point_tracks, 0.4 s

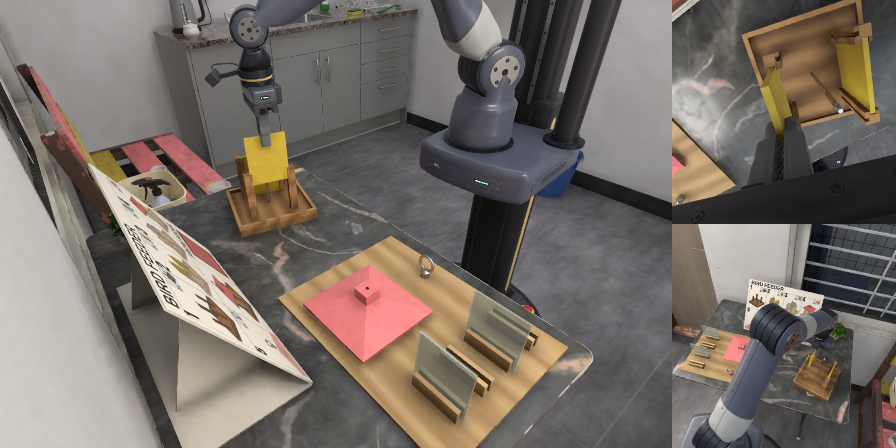R -155 -184 868, 3 82 57, -38 -51 77, 5. Base. Camera 545, -4 -82 -57
0: (256.1, 82.5, 0.800)
1: (265.4, 140.8, 0.859)
2: (262.6, 136.8, 0.878)
base: (0.000, 0.000, 0.000)

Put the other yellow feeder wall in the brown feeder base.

0: (256.8, 87.7, 0.806)
1: (265.9, 144.8, 0.867)
2: (263.6, 141.6, 0.882)
